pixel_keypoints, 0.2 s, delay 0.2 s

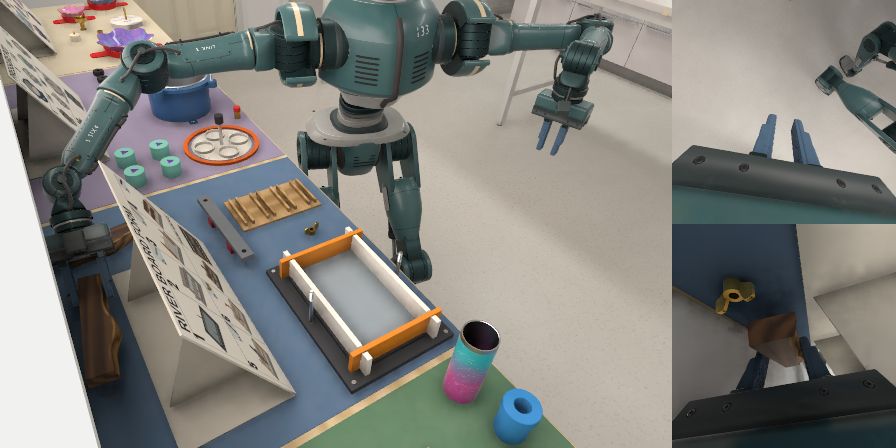R -434 128 861, 31 95 -9, 89 -26 37, 43. L 492 -179 1122, -5 76 64, -76 -44 47, 22. Base. Camera 733, 5 -76 -65

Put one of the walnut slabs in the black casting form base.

R238475549238571552269560546 L727312500 B500500500
